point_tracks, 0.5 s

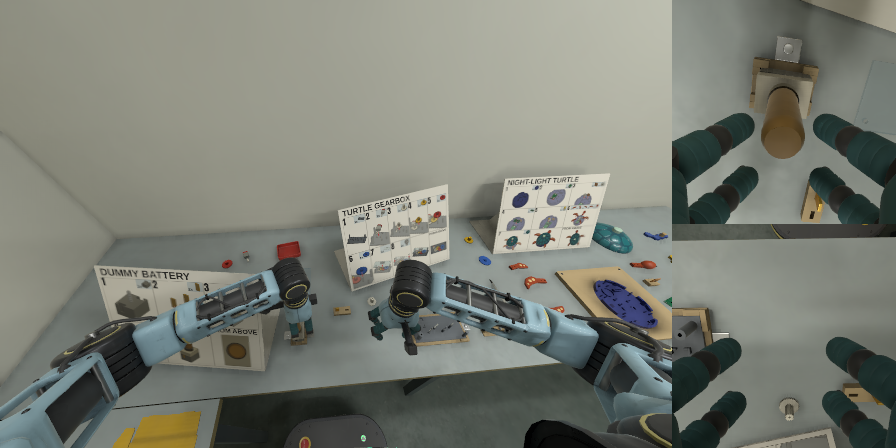R 141 265 572, 0 70 71, -100 6 -5, 48, tips 19 -32 131, 19 32 131, -19 32 131, -19 -32 131. L -96 269 629, 0 70 72, -22 -70 68, 33, tips 19 24 131, 19 -25 131, -19 -24 131, -19 24 131. Base. Camera 741, 0 -70 -72
0: (399.7, 306.4, 0.486)
1: (403.0, 325.6, 0.574)
2: (376.9, 327.8, 0.570)
3: (0.019, -0.032, 0.131)
4: (0.019, 0.032, 0.131)
5: (-0.019, 0.032, 0.131)
6: (-0.019, -0.032, 0.131)
10: (295.6, 299.4, 0.543)
11: (299.7, 309.7, 0.647)
12: (301.9, 328.4, 0.611)
13: (0.019, 0.024, 0.131)
14: (0.019, -0.025, 0.131)
15: (-0.019, -0.024, 0.131)
16: (-0.019, 0.024, 0.131)
base: (0.000, 0.000, 0.000)

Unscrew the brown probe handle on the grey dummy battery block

0: (399.7, 306.4, 0.486)
1: (403.2, 325.6, 0.574)
2: (376.8, 327.8, 0.570)
3: (0.019, -0.033, 0.130)
10: (295.6, 300.0, 0.541)
11: (300.8, 310.1, 0.646)
12: (301.3, 329.2, 0.609)
13: (0.019, 0.025, 0.131)
16: (-0.019, 0.023, 0.131)
